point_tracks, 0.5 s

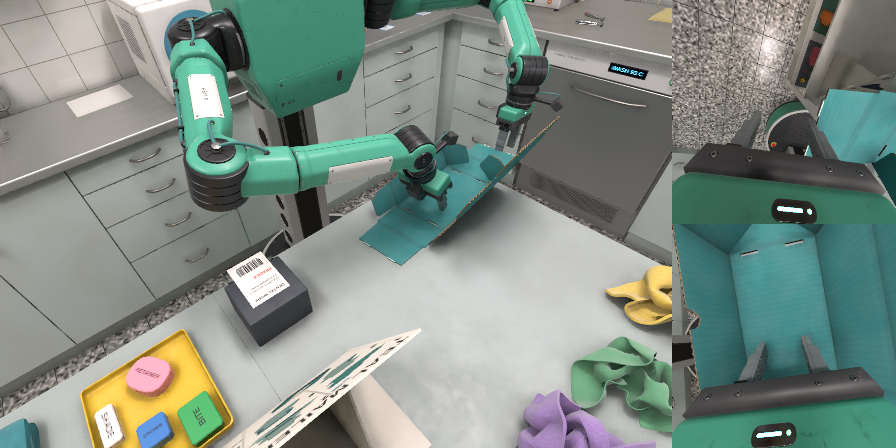R 232 -58 918, 39 43 81, 69 45 -57, 50. L 483 -220 1085, -2 79 61, -72 41 -56, 65. Camera 625, -10 -72 -68
0: (420.8, 171.9, 0.820)
1: (419.3, 193.0, 0.938)
2: (443.5, 204.9, 0.898)
10: (517.1, 104.4, 1.012)
11: (496.8, 150.3, 1.061)
12: (511.0, 141.5, 1.108)

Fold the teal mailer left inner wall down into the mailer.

0: (420.7, 176.0, 0.828)
1: (418.8, 196.6, 0.946)
2: (442.9, 208.7, 0.906)
10: (518.5, 94.2, 0.983)
11: (497.4, 141.8, 1.032)
12: (512.1, 133.1, 1.080)
